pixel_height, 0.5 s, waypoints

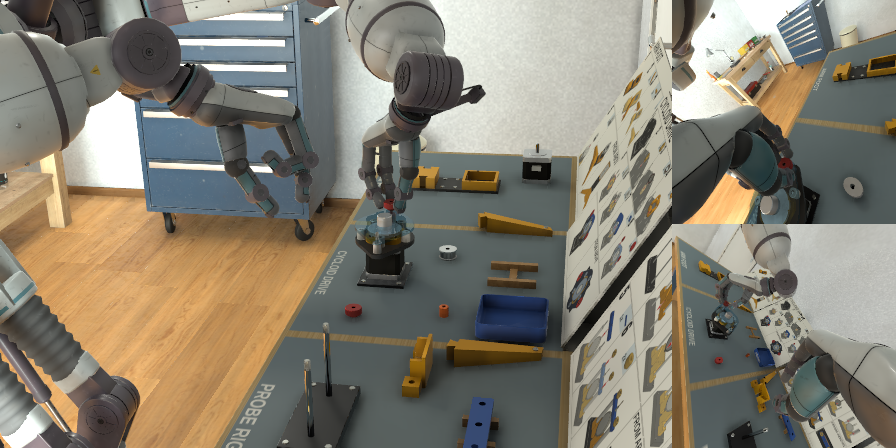R -81 432 1180, 29 95 -13, 85 -20 48, 11, tips 22 36 153, 23 81 155, 9 54 92. L 70 579 1546, -1 100 -1, 58 0 -81, 16, tips 22 -38 153, 34 -74 155, 9 -74 154. Base. Camera 691, -1 37 93, 100 4 0

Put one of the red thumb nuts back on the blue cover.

R284194258500500500501t500499500i500500500m499500500 L391196114500499499502t500501500i500499500m500499500 B500500500
